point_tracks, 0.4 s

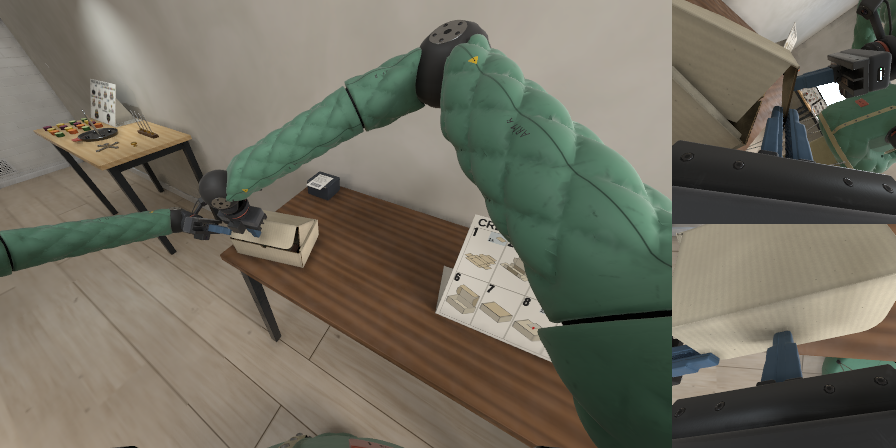R -244 27 688, 8 51 86, 96 18 -20, 0. L -345 24 724, 97 18 -19, -18 -4 -98, 6. Base. Head 0 41. Camera 628, 1 -74 -67
0: (237.8, 210.1, 0.585)
1: (252.6, 231.2, 0.690)
2: (258.4, 232.5, 0.686)
10: (196.7, 223.6, 0.747)
11: (225.6, 230.3, 0.711)
12: (230.7, 230.4, 0.736)
base: (0.000, 0.000, 0.000)
head: (0.000, 0.721)

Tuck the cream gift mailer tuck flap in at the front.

0: (237.8, 210.1, 0.584)
1: (252.5, 231.3, 0.689)
2: (258.4, 232.5, 0.686)
10: (196.8, 223.7, 0.747)
11: (224.0, 230.3, 0.704)
12: (232.1, 230.4, 0.743)
